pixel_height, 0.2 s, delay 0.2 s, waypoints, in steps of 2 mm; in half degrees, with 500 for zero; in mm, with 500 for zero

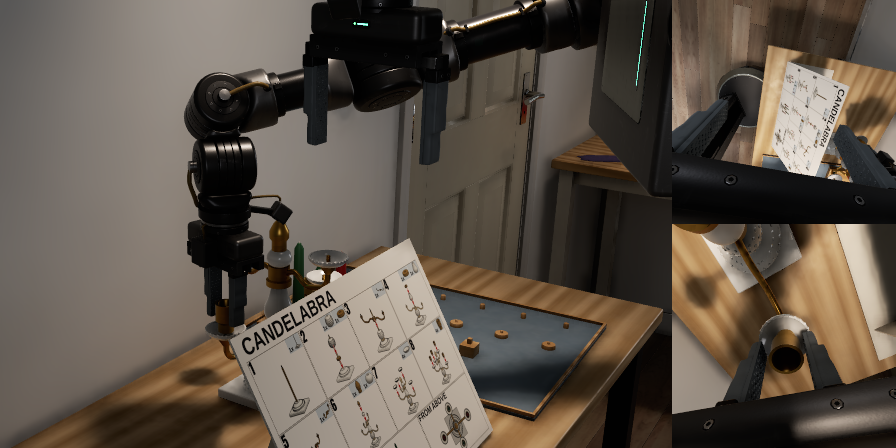R -137 529 1237, 0 100 0, 69 0 -72, 39. L 38 199 872, 0 100 0, -83 0 55, 110. Camera 1507, 1 31 95, 100 -3 0

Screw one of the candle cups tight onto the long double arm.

R224310489500402500500 L371139654
